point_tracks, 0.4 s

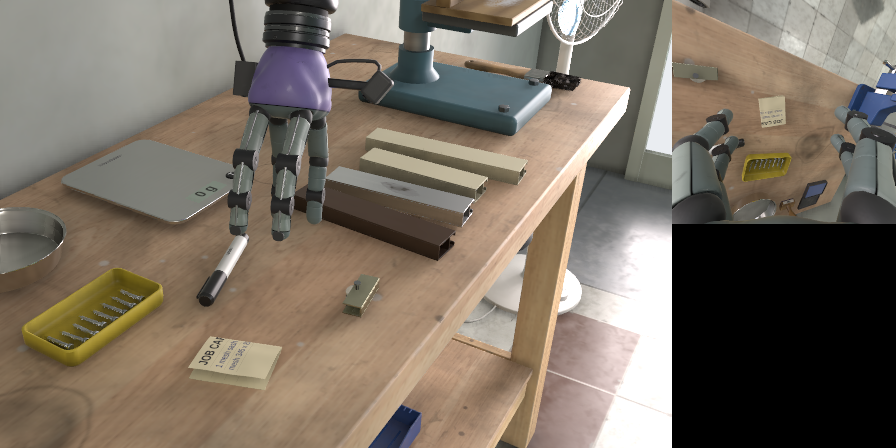R -51 -9 712, -10 99 12, -19 10 -98, 114, tips 18 -65 147, 18 65 147, -18 65 147, -18 -65 147. Camera 1390, 1 -86 -51
0: (291.4, 80.9, 0.698)
1: (296.4, 207.2, 0.778)
2: (258.3, 220.4, 0.646)
3: (0.018, -0.065, 0.147)
4: (0.018, 0.065, 0.147)
5: (-0.018, 0.065, 0.147)
6: (-0.018, -0.065, 0.147)

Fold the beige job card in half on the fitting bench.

0: (290.5, 81.4, 0.698)
1: (297.1, 207.1, 0.784)
2: (255.7, 221.5, 0.641)
3: (0.018, -0.075, 0.147)
4: (0.018, 0.074, 0.146)
5: (-0.018, 0.074, 0.146)
6: (-0.018, -0.074, 0.146)
